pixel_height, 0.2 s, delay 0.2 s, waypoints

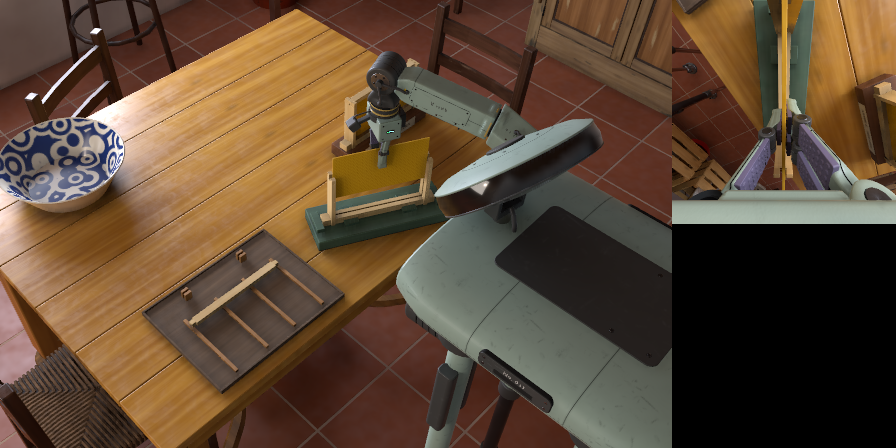R 116 1208 1311, 1 100 0, -31 0 95, 2. Camera 1406, 1 74 68, 100 -1 0

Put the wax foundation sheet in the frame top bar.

R379174151500500500498
